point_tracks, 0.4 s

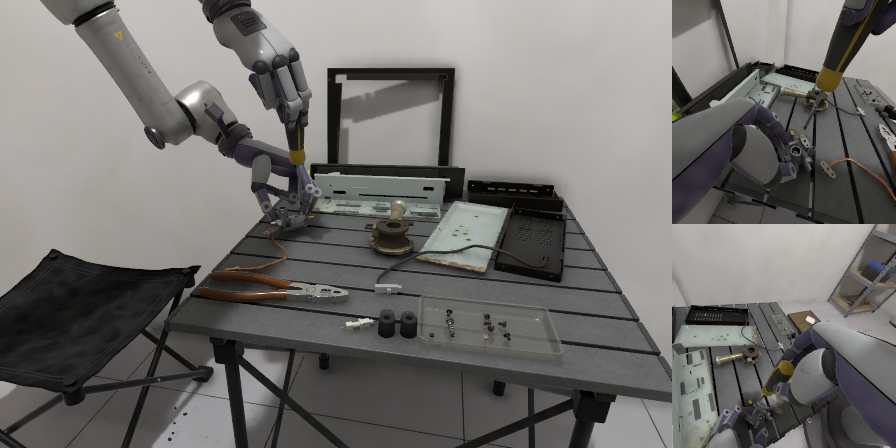R -64 -155 656, 22 78 58, 53 41 -74, 15, tips 13 36 136, 24 69 138, 6 64 137, -11 28 71. L -80 -16 769, 20 95 -23, -95 13 -28, 30, tips 16 -29 136, 24 -73 137, 6 -79 137, -11 -28 70. Camera 320, -1 -91 -40
0: (264.4, 27.6, 0.586)
1: (284.8, 111.5, 0.668)
2: (295.9, 117.1, 0.643)
3: (0.013, 0.036, 0.136)
4: (0.024, 0.069, 0.138)
5: (0.006, 0.064, 0.137)
6: (-0.011, 0.028, 0.071)
10: (275.5, 148.1, 0.797)
11: (272.4, 215.6, 0.763)
12: (302.0, 211.9, 0.776)
13: (0.016, -0.029, 0.136)
14: (0.024, -0.073, 0.137)
15: (0.006, -0.079, 0.137)
16: (-0.011, -0.028, 0.070)

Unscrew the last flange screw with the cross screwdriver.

0: (265.4, 34.2, 0.590)
1: (288.0, 118.1, 0.667)
2: (294.1, 121.4, 0.652)
3: (0.018, 0.060, 0.127)
4: (0.023, 0.050, 0.131)
5: (0.005, 0.059, 0.134)
10: (275.4, 151.1, 0.797)
11: (276.6, 218.2, 0.765)
12: (297.3, 215.7, 0.774)
13: (0.013, -0.052, 0.129)
14: (0.025, -0.068, 0.136)
15: (0.004, -0.061, 0.130)
16: (-0.011, -0.028, 0.071)
